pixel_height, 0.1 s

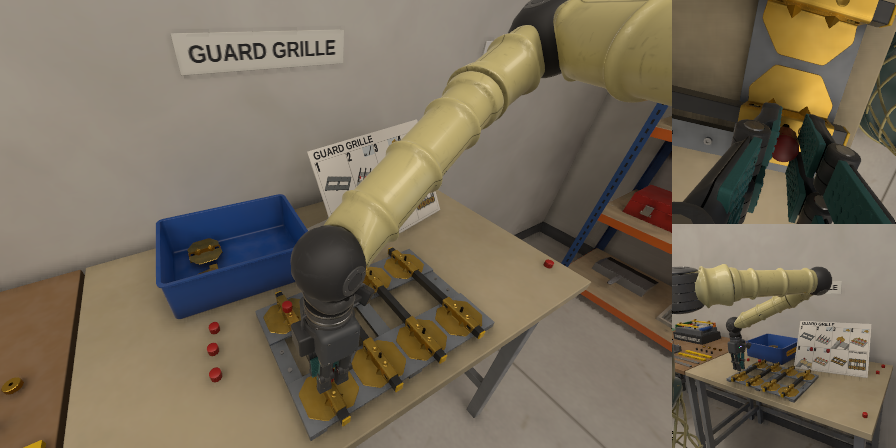R -5 473 259, 0 100 0, 45 0 -89, 16. Base. Camera 555, 1 58 81, 100 -1 0

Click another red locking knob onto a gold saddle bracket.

R328371077500500500484 B500500500
